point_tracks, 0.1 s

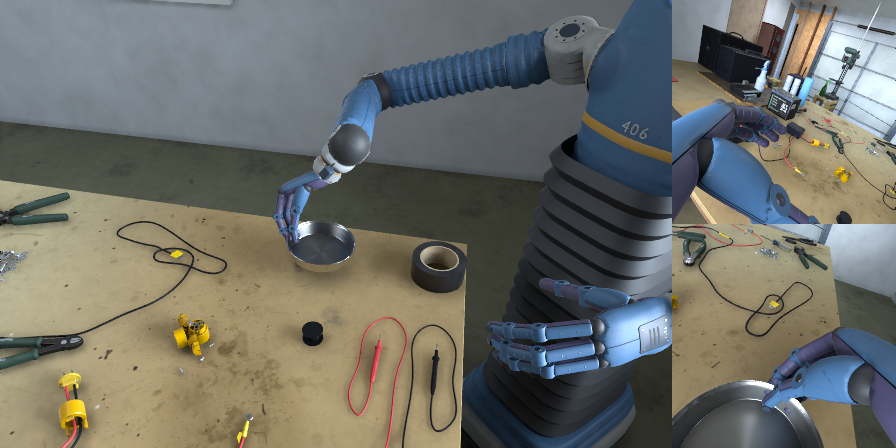R -94 25 1097, -12 97 19, -92 -18 36, 0, tips 14 37 144, 22 49 142, 7 49 142, -11 45 138. L 234 103 617, -70 -4 72, 68 -34 65, 116, tips 15 27 139, 23 -111 142, 6 -111 142, -11 -111 137. Camera 749, 0 -80 -60
0: (298.1, 180.4, 1.074)
1: (296.3, 235.4, 1.093)
2: (288.2, 233.6, 1.100)
3: (0.014, 0.037, 0.144)
4: (0.022, 0.049, 0.142)
5: (0.007, 0.049, 0.142)
6: (-0.011, 0.045, 0.138)
10: (633.4, 324.1, 0.531)
11: (546.8, 283.2, 0.661)
12: (498.2, 332.9, 0.573)
13: (0.015, 0.027, 0.139)
14: (0.023, -0.111, 0.142)
15: (0.006, -0.111, 0.142)
16: (-0.011, -0.111, 0.137)

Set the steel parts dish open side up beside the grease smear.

0: (304.2, 183.9, 1.082)
1: (303.4, 238.4, 1.101)
2: (295.1, 236.8, 1.109)
3: (0.018, 0.077, 0.134)
4: (0.018, 0.025, 0.129)
5: (0.006, 0.037, 0.136)
6: (-0.010, 0.036, 0.133)
10: (633.6, 324.0, 0.531)
11: (546.9, 283.2, 0.661)
12: (498.4, 332.8, 0.573)
